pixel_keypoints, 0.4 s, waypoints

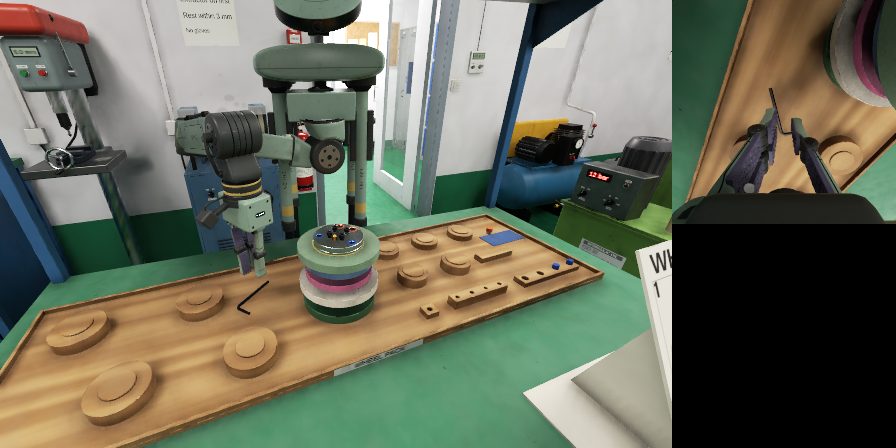R -156 79 585, 2 89 45, 75 29 -60, 18. Base. Camera 418, -1 -89 -45

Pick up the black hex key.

R402492521404569513419578523
